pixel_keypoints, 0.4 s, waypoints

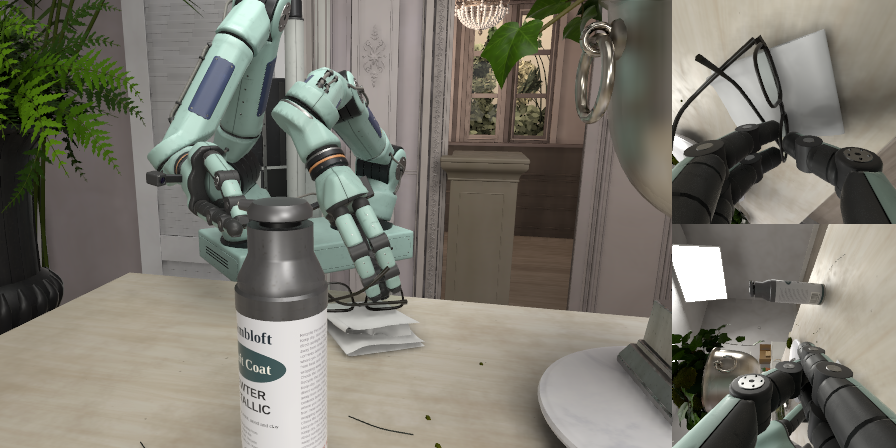R -130 -26 715, 53 32 -79, -8 94 33, 0, tips 0 20 173, 15 24 191, -15 24 191. L 62 83 752, 39 89 -23, 0 24 97, 0, tips 0 10 177, 15 -11 178, -15 -13 178. Camera 294, 0 -98 -22

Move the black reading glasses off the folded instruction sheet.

R373434501t500524479i500496500m500496500 L542435511568549487566543488t500494498i500505498m500505498
